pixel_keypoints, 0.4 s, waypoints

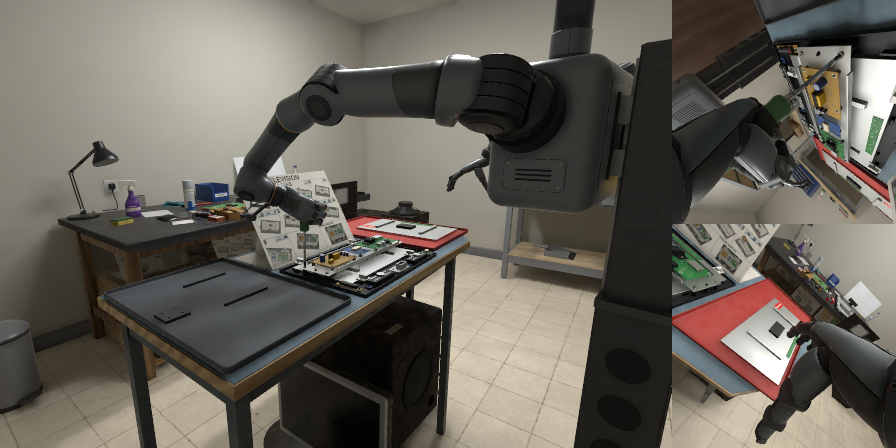R 506 -123 1379, 1 98 22, -83 -11 54, 96, tips 17 -26 116, 31 121 114, 6 122 115, -20 122 111. L -42 -26 1034, 58 5 82, -71 -47 53, 0, tips 23 -36 94, 25 -44 68, 6 -41 66, -13 -39 60. Base. Camera 370, -1 -98 -22

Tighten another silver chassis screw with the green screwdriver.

R633403500647452500616449500t500497498i500500501m500500500r500500500 L455478500481481501486484501t500499500i500499496m500498495r500498501 B500500500
